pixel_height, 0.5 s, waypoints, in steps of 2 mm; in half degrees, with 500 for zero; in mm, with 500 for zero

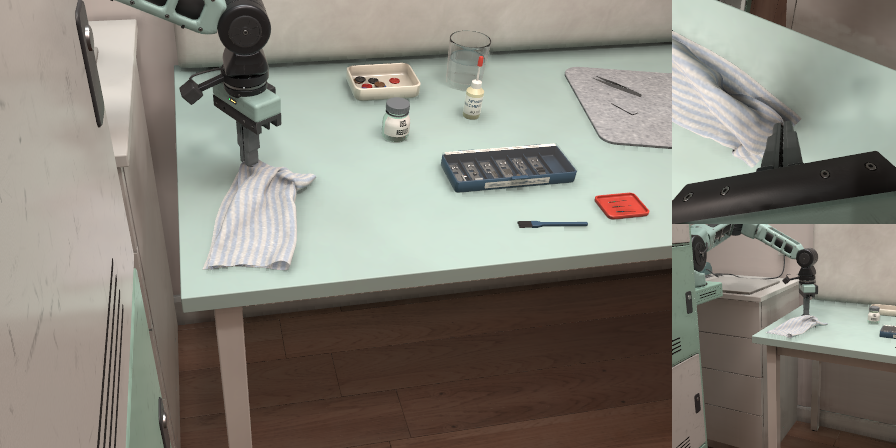R -117 619 932, 0 100 0, -67 0 74, 2. Camera 1407, 2 63 78, 100 -3 0

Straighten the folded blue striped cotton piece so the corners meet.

R243159387500500500503
